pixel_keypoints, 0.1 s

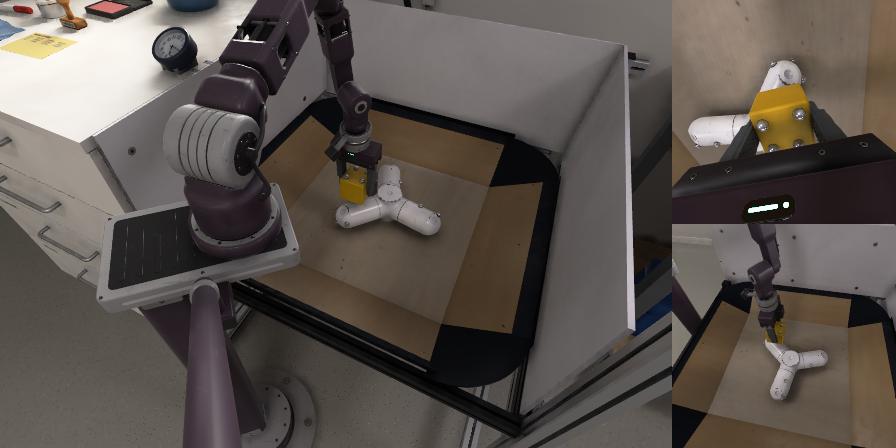R 53 -101 957, 6 57 82, -89 -34 30, 65. Camera 785, 0 -67 -74

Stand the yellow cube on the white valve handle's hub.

R543382514554440514529426510
